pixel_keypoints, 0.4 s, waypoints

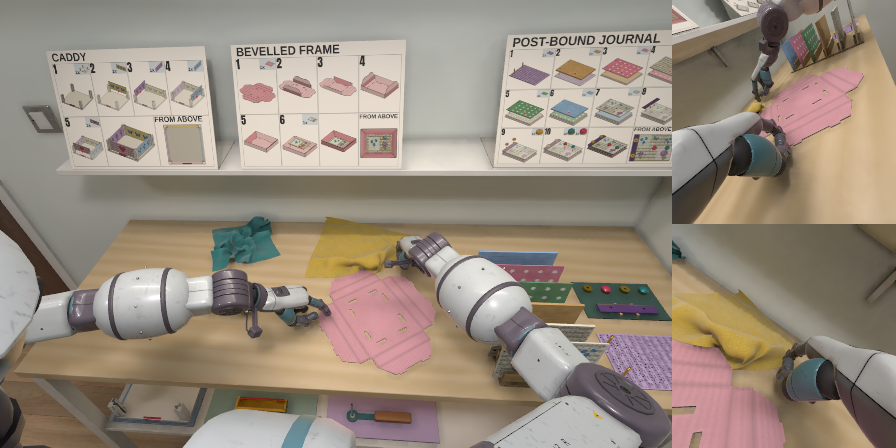R 214 139 1131, 4 69 73, 2 -73 69, 0, tips 44 96 117, 40 136 149, 7 50 80. L -96 264 1005, 13 72 68, -80 48 -35, 0, tips 45 -96 117, 40 -135 150, 8 -50 80. Base. Camera 1653, -5 -76 -65

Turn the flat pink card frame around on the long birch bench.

R577527517574571512573564513t500500500i494497502m500500500 L455611510459655507465649507t500500500i498521505m500500500 B500500500
